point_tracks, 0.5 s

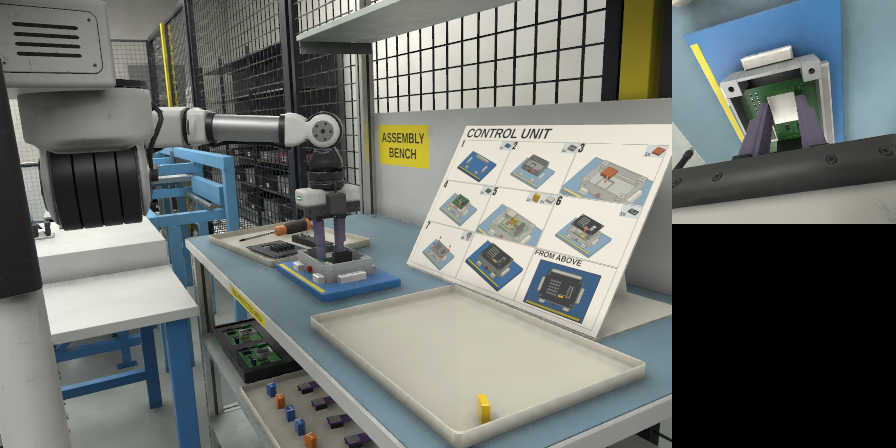R -10 51 983, 5 98 20, 90 -13 42, 27. Base. Camera 1145, -5 -98 -20
0: (326.2, 186.7, 0.959)
1: (318.0, 252.1, 0.973)
2: (340.6, 248.3, 0.993)
base: (0.000, 0.000, 0.000)

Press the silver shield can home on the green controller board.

0: (325.8, 187.7, 0.961)
1: (314.7, 253.5, 0.972)
2: (343.0, 248.7, 0.997)
